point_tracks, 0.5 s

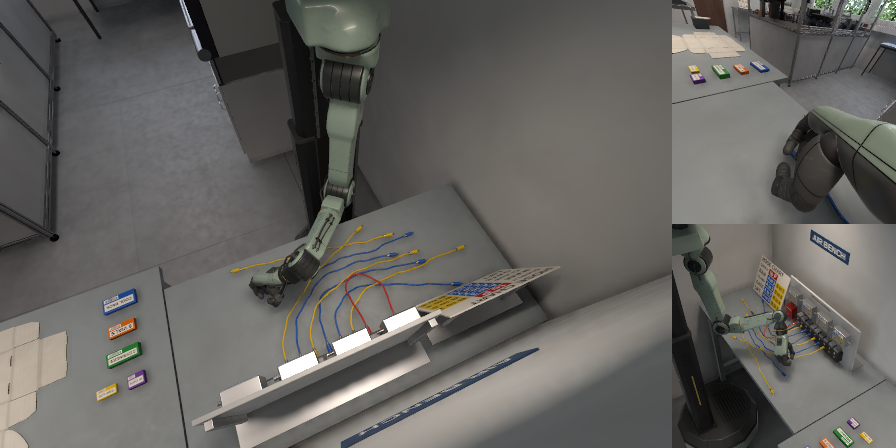R -230 252 1049, -12 78 61, -84 -41 36, 5, tips 22 39 128, 24 74 131, 8 52 89, -13 48 80. Base. Camera 1968, -1 -48 -87
0: (265.1, 274.5, 0.976)
1: (268.4, 301.3, 1.044)
2: (262.6, 297.5, 1.053)
3: (0.022, 0.039, 0.128)
4: (0.024, 0.074, 0.131)
5: (0.008, 0.052, 0.089)
6: (-0.013, 0.048, 0.080)
base: (0.000, 0.000, 0.000)

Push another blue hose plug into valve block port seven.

0: (269.0, 270.5, 1.021)
1: (265.9, 293.7, 1.095)
2: (262.3, 288.1, 1.107)
4: (0.024, 0.075, 0.131)
6: (-0.013, 0.048, 0.079)
